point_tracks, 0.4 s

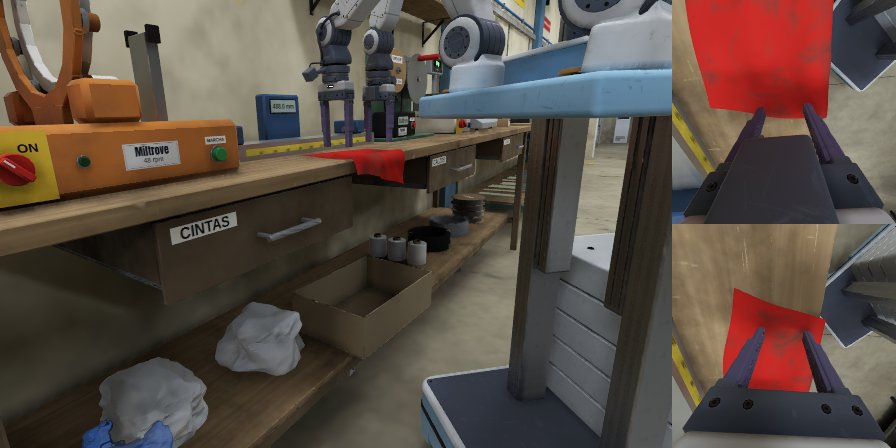R 119 -241 1095, 3 96 26, 78 14 -61, 56. L 5 -200 957, 4 96 26, 78 13 -61, 56. Camera 707, -3 -96 -26
0: (377.5, 91.3, 1.064)
1: (366.4, 136.5, 1.118)
2: (389.5, 136.6, 1.072)
10: (334.8, 89.3, 0.926)
11: (349.4, 141.2, 0.934)
12: (324.9, 141.0, 0.980)

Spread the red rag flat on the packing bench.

0: (377.6, 99.9, 1.070)
1: (366.5, 144.4, 1.125)
2: (389.4, 144.9, 1.078)
10: (335.1, 99.2, 0.932)
11: (349.6, 150.7, 0.940)
12: (325.2, 150.1, 0.986)
